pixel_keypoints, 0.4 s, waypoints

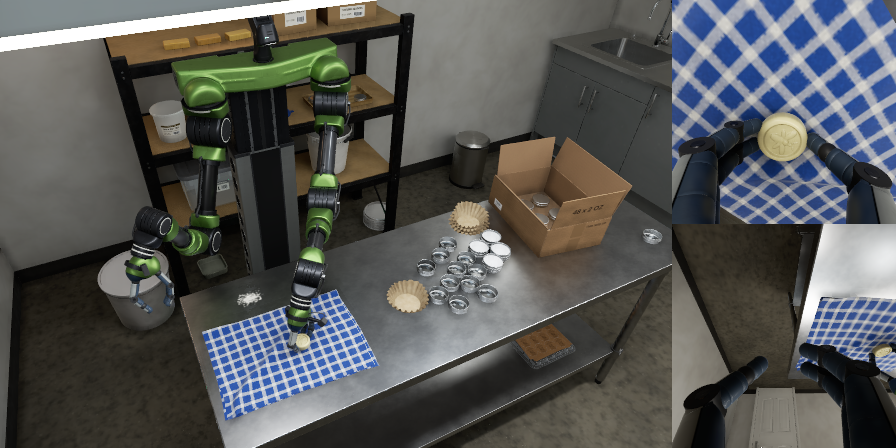R -504 226 1391, 25 92 30, 82 -36 45, 34, tips 0 -26 145, 12 25 147, -12 25 147. L -105 353 1494, 1 77 64, -41 58 -70, 46, tips 0 32 145, 12 -31 146, -12 -32 146. Camera 1241, 0 -78 -63

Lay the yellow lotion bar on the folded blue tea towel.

R307561500314623501329612499t500500500i500500500m500500500 L462635503460683506469664499t500496499i500504500m500504499
